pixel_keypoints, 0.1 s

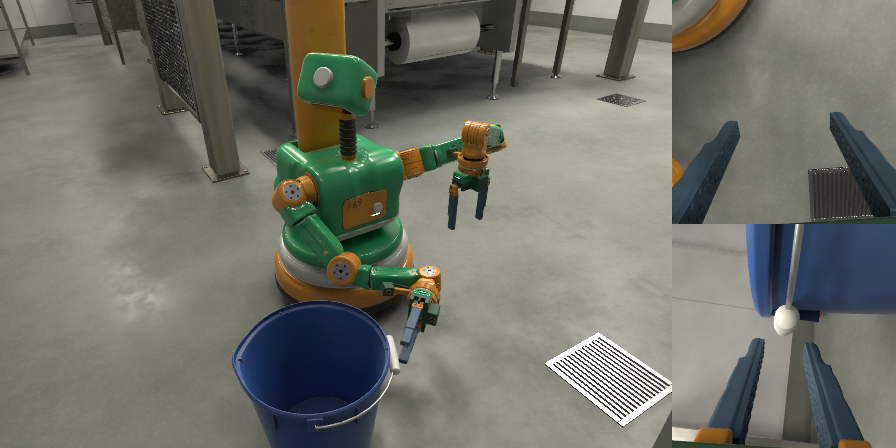R 131 237 869, -37 47 -80, -1 86 51, 34. L 329 -12 1160, 4 85 52, 88 -28 39, 80. Camera 893, -4 -85 -52

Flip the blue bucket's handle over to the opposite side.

R580632488567677486563707487 L633428500642484500612500500
